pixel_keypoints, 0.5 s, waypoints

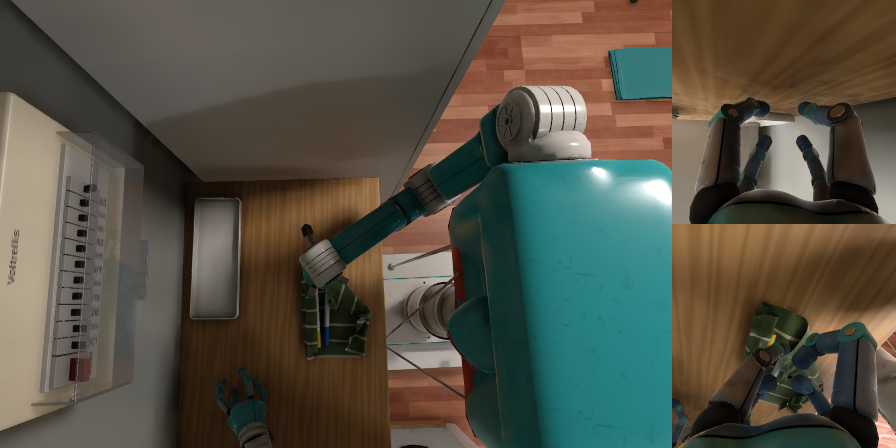R -36 113 1046, -5 18 98, 92 40 -2, 6, tips 0 0 123, 19 0 91, 0 20 91, -19 0 91. L -224 362 1016, -40 -53 75, -36 84 40, 45, tips 0 29 123, 29 0 123, 0 -30 123, -30 0 123. Base. Camera 1111, 0 -18 -98

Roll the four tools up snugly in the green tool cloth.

R485562500481568500488572500t500501500i500500500m500500500r500500500 L409816430393753433399730439t500491500i492500500m500509500r509500500 B500500500
